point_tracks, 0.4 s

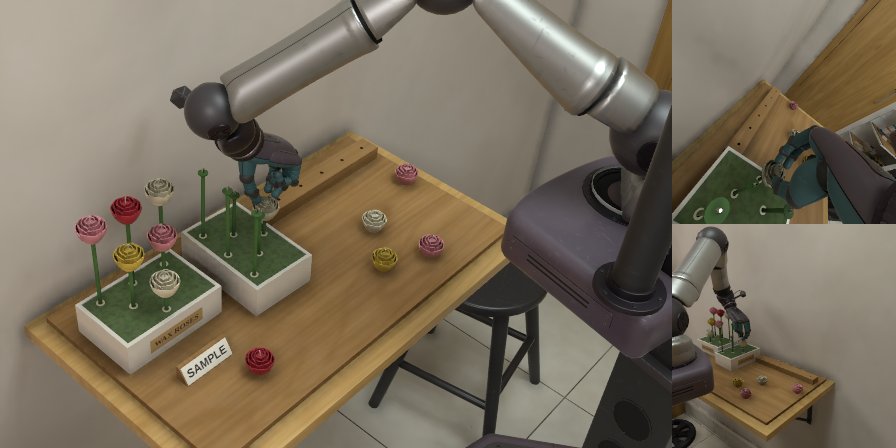R -111 -49 1459, -7 76 64, 69 -43 59, 17, tips 15 31 123, 24 63 125, 7 63 125, -10 40 66, -21 39 59. Base. Camera 1848, 7 -76 -65
0: (265.0, 127.7, 1.382)
1: (254.5, 196.6, 1.448)
2: (272.1, 186.7, 1.470)
3: (0.015, 0.031, 0.123)
4: (0.024, 0.063, 0.125)
5: (0.007, 0.063, 0.125)
6: (-0.010, 0.040, 0.066)
7: (-0.021, 0.039, 0.059)
base: (0.000, 0.000, 0.000)

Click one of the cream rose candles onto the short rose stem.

0: (266.9, 131.5, 1.387)
1: (255.6, 200.5, 1.452)
2: (274.7, 189.7, 1.476)
3: (0.015, 0.028, 0.124)
4: (0.024, 0.064, 0.126)
5: (0.007, 0.065, 0.125)
7: (-0.021, 0.039, 0.060)
